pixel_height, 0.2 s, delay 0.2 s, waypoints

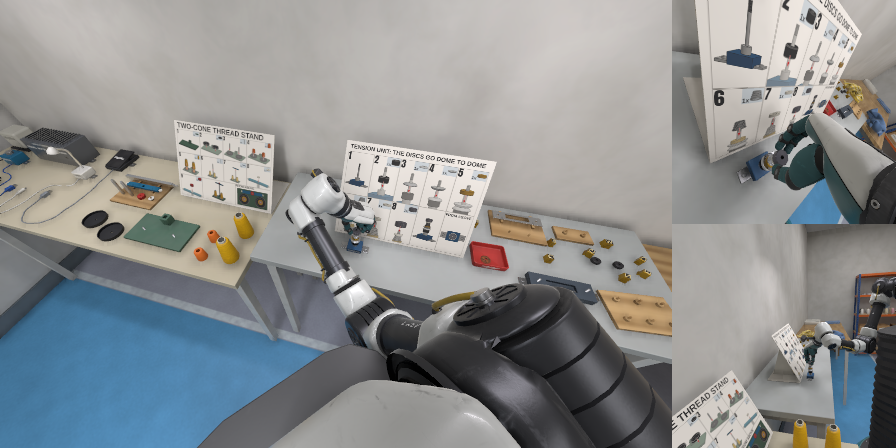R 62 592 474, 0 100 0, 93 0 36, 21, tips 14 27 124, 24 62 125, 6 64 125, -10 43 56, -22 42 51. Base. Head -32 50. Camera 688, 0 77 64, 100 0 0

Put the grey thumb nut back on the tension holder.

R355228095500500500523t501490500i500515500m500511500r500497504l500498505 B501501500 E501499
